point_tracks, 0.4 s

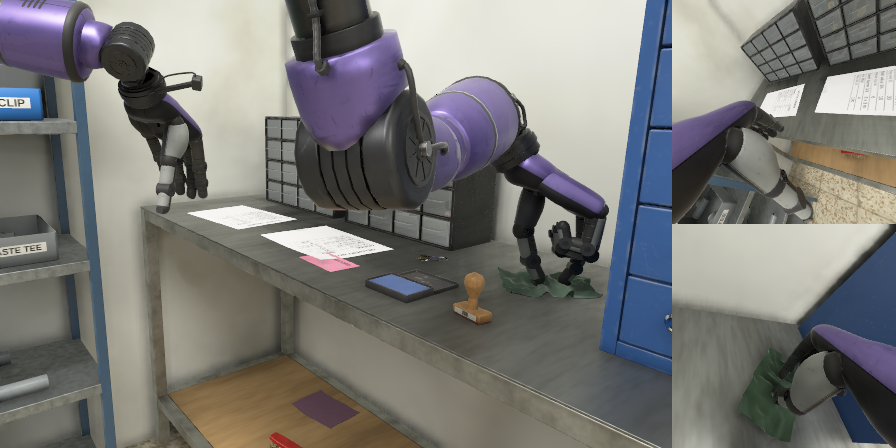R 414 96 983, -2 98 21, 100 4 -7, 8, tips 27 57 216, 28 106 218, 11 76 126, -17 71 112, -37 69 101. L -351 -64 1175, -1 98 22, -11 21 -97, 168, tips 26 19 216, 37 -182 218, 7 -183 219, -22 -184 213, -49 -181 180. Camera 1207, 1 -98 -22
0: (558.7, 211.6, 0.957)
1: (544.1, 272.9, 0.984)
2: (559.2, 273.5, 0.982)
3: (0.027, 0.057, 0.216)
4: (0.028, 0.106, 0.218)
5: (0.011, 0.076, 0.126)
6: (-0.017, 0.071, 0.112)
7: (-0.037, 0.069, 0.101)
10: (178.6, 141.9, 1.149)
11: (163.4, 202.1, 1.083)
12: (196.8, 188.8, 1.266)
13: (0.026, 0.019, 0.216)
14: (0.037, -0.182, 0.218)
15: (0.007, -0.183, 0.219)
16: (-0.022, -0.184, 0.213)
17: (-0.049, -0.181, 0.180)

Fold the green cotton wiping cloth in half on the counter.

0: (558.0, 214.2, 0.958)
1: (544.9, 275.4, 0.984)
2: (555.7, 276.0, 0.983)
3: (0.028, 0.067, 0.213)
4: (0.029, 0.095, 0.215)
5: (0.011, 0.075, 0.116)
6: (-0.017, 0.072, 0.104)
7: (-0.036, 0.071, 0.095)
10: (178.7, 142.0, 1.149)
11: (163.5, 202.2, 1.084)
12: (196.8, 188.8, 1.266)
